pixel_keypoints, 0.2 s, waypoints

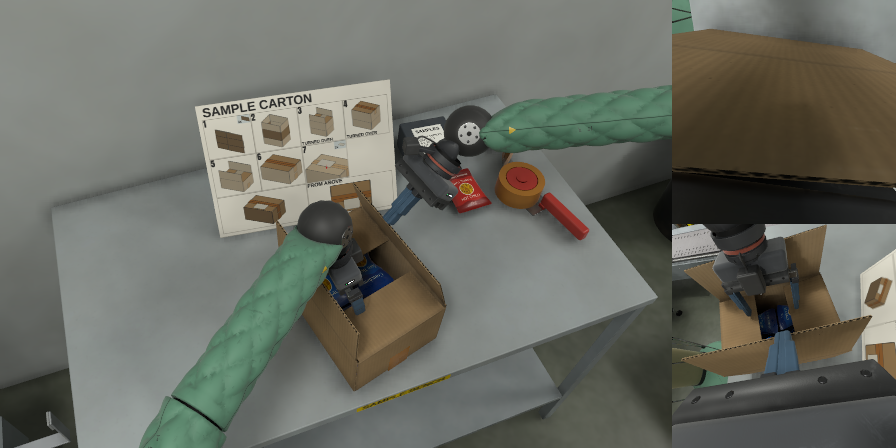R 103 -13 1106, -62 71 34, -51 -69 51, 0. L 16 112 1131, 16 51 85, -44 -73 52, 110. Base. Camera 1110, 2 -60 -80

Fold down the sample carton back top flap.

R597418500556497498549483501 L497542500493548500523628501 B500500500
